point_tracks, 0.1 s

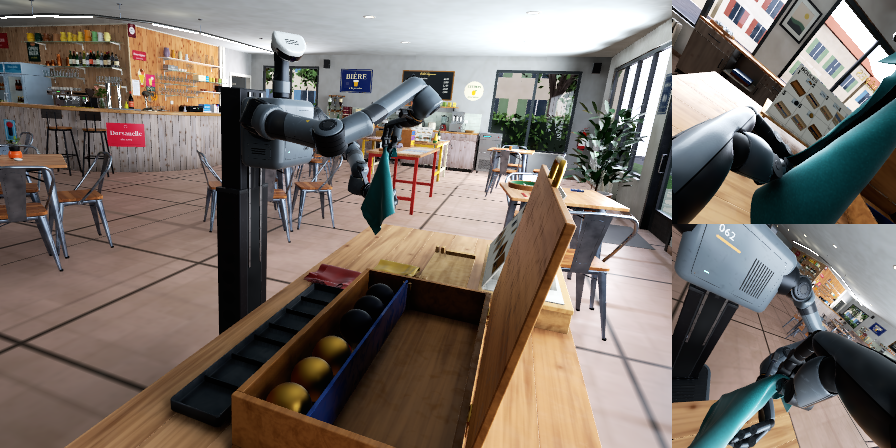R 188 -264 1495, -18 88 45, -51 -47 72, 0, tips 18 47 120, 25 59 125, 6 55 124, -13 51 121. L 192 -82 1558, 0 45 -89, -100 -5 -2, 0, tips 15 -41 124, 24 -50 125, 6 -49 125, -13 -48 121. Base. Camera 495, 6 -96 -26
0: (397.0, 114.2, 1.441)
1: (390.2, 149.0, 1.488)
2: (386.7, 147.0, 1.502)
3: (0.018, 0.047, 0.120)
4: (0.025, 0.059, 0.125)
5: (0.006, 0.055, 0.124)
6: (-0.013, 0.051, 0.121)
10: (384.0, 188.3, 1.665)
11: (384.7, 200.6, 1.557)
12: (390.1, 200.9, 1.558)
13: (0.015, -0.041, 0.124)
14: (0.024, -0.050, 0.125)
15: (0.006, -0.049, 0.125)
16: (-0.013, -0.048, 0.121)
base: (0.000, 0.000, 0.000)

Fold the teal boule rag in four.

0: (397.0, 114.2, 1.441)
1: (390.2, 149.0, 1.488)
2: (386.8, 147.0, 1.502)
3: (0.022, 0.072, 0.106)
4: (0.022, 0.036, 0.115)
5: (0.006, 0.046, 0.119)
13: (0.023, -0.079, 0.103)
14: (0.022, -0.026, 0.112)
15: (0.006, -0.037, 0.118)
